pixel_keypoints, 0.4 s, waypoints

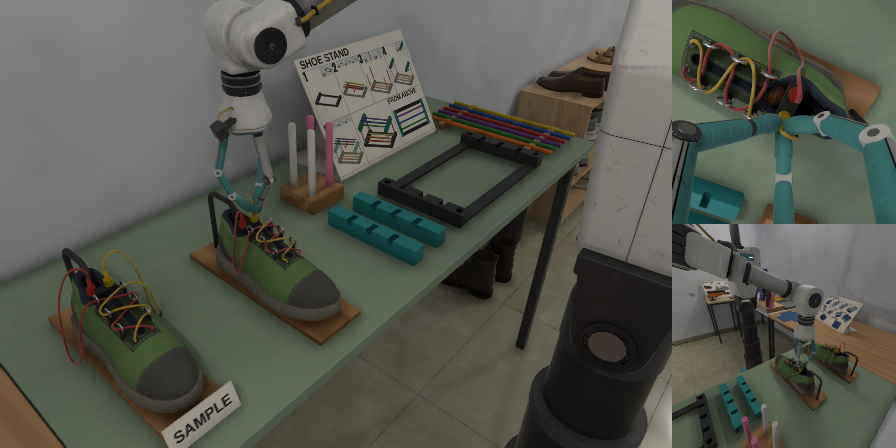R -143 -33 921, -1 84 54, -68 -40 62, 0, tips 0 -8 200, 4 3 199, -5 3 200. Camera 1419, 1 -84 -54

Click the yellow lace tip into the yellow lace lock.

R411375502421475500412466504t500513495i485489492m515493493
